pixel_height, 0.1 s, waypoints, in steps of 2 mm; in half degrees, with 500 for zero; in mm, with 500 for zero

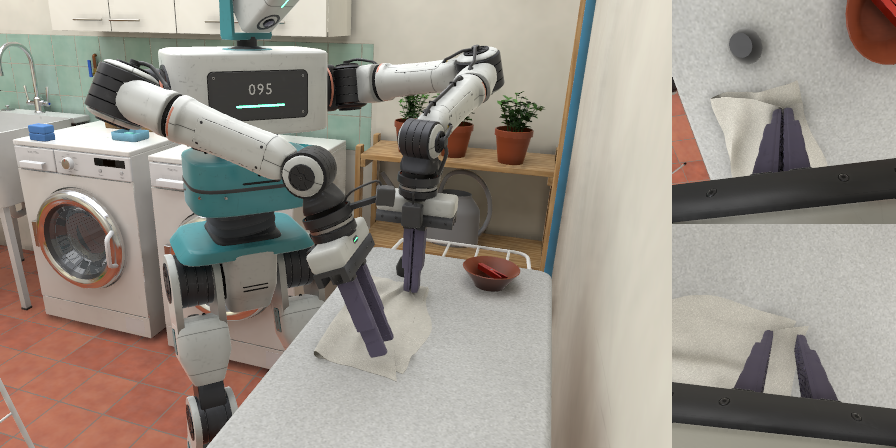R 67 427 686, 39 91 -12, -31 0 -95, 30. L 140 439 892, 0 100 1, 94 0 -34, 2. Camera 1345, 0 35 94, 100 -1 0

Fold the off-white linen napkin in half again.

R381333462500500500500 L413278455499500500503
